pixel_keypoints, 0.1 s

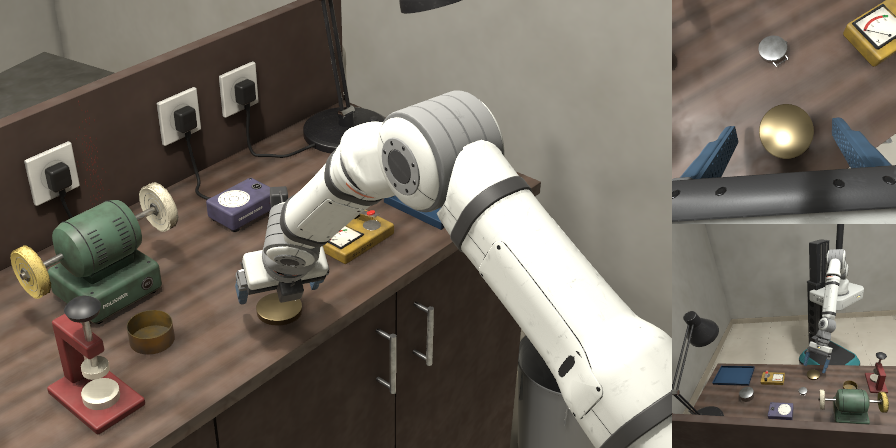R -85 95 1498, -14 36 92, 96 -18 22, 98. Camera 1763, -3 -83 -56

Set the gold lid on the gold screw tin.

R450556502403608502480585502
